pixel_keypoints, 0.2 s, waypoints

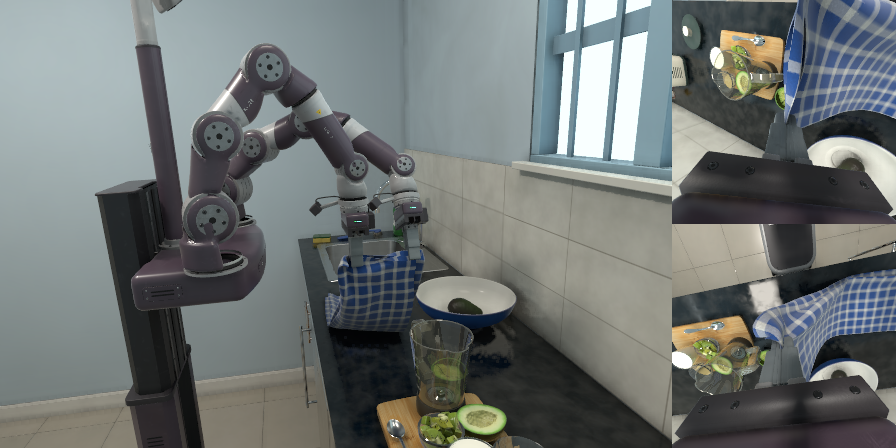R 49 87 986, 6 97 24, -14 -23 96, 4. L 189 76 1010, 10 97 -21, -10 22 97, 4. Camera 1513, -6 -97 -24

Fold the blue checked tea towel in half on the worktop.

R519479491522554495520551488 L570472492577545489579543496
